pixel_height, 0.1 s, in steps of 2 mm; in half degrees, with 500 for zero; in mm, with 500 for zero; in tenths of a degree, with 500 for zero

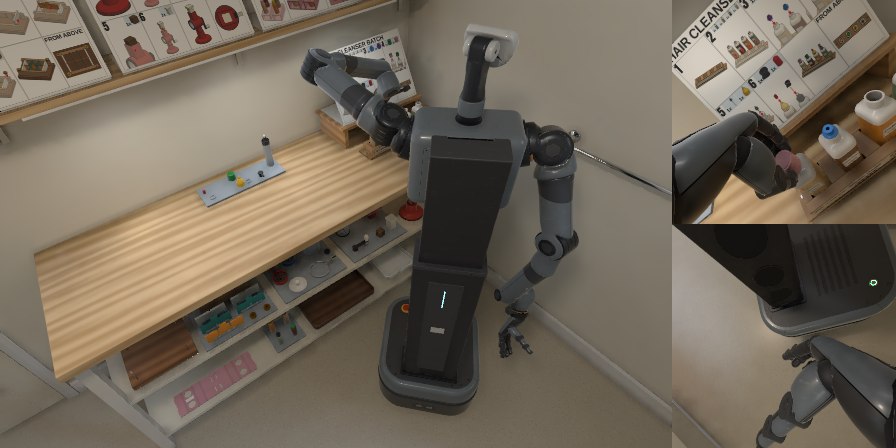R 562 1430 712, 21 47 -86, -46 82 33, 96, tips 17 -13 122, 29 106 123, 6 107 125, -18 107 121. L 102 877 1488, 0 100 0, 52 0 -86, 23, tips 18 -27 123, 25 -68 124, 6 -66 124, -14 -43 56. Base. Camera 1896, -5 70 71, 100 8 0

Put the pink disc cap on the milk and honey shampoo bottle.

R515351233500500500500t500500500 L375119508500549500486t501483495i499511497m500506498r500500500 B500500500
